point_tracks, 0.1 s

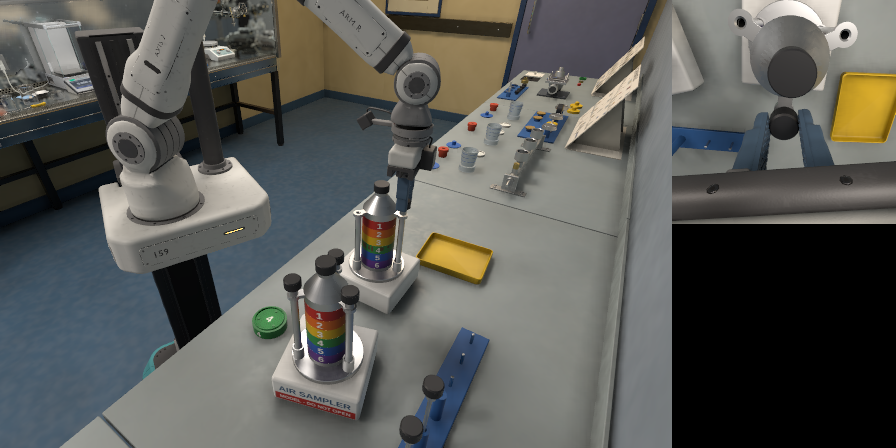R 131 -45 735, 0 83 56, 40 -51 76, 25. Base. Camera 613, 0 -83 -56
0: (409.7, 140.2, 0.668)
1: (400.0, 205.3, 0.718)
2: (406.2, 194.4, 0.752)
base: (0.000, 0.000, 0.000)

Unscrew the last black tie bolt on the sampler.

0: (409.2, 140.1, 0.669)
1: (397.9, 206.8, 0.714)
2: (407.1, 192.8, 0.758)
